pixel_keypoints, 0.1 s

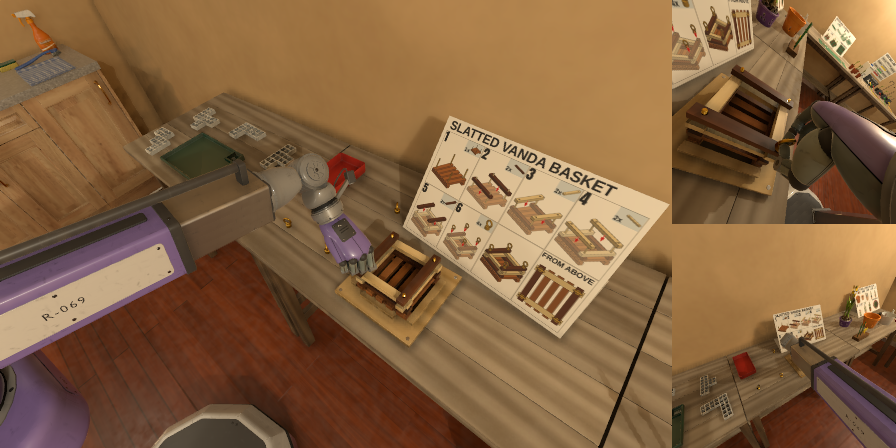R 51 89 737, 14 66 74, 59 54 -60, 0, tips 17 41 104, 20 53 100, 7 34 81, -9 30 74, -17 31 65. Base. Camera 1485, -14 -67 -73

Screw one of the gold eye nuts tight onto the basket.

R517505501521556500525565499t501492501i498511505m500502504r500501503l500501503 B500500500
